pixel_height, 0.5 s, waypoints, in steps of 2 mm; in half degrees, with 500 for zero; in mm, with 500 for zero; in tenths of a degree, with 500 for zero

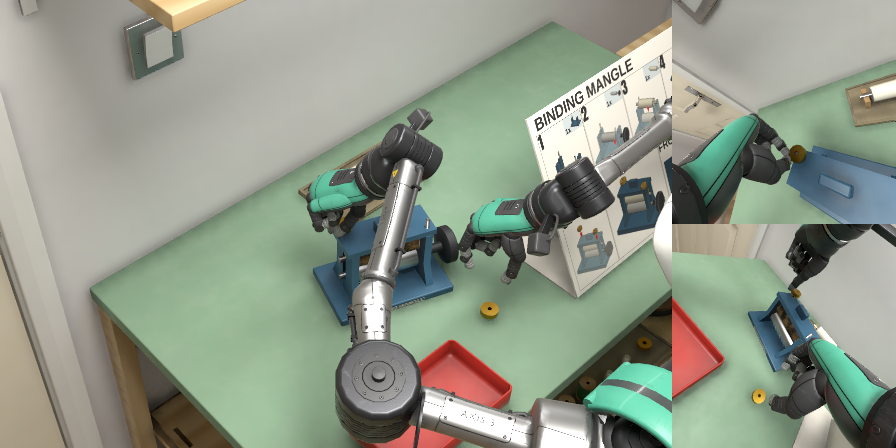R 228 1045 974, 0 100 0, -86 0 51, 26, tips 15 18 125, 16 75 126, 6 44 74, -10 40 66, -21 39 59. L 8 1008 1017, -1 100 1, 93 2 -37, 0, tips 13 -43 122, 17 -55 124, 7 -45 62, -10 -43 56, -22 -42 51. Base. Camera 1967, 0 70 71, 100 -1 0

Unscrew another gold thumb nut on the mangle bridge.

R488267461t500500500i500500500m500500500r500500499l500500500 L337228480500474500500t503497499i501506498m500500500r500500500l501501501 B500500500
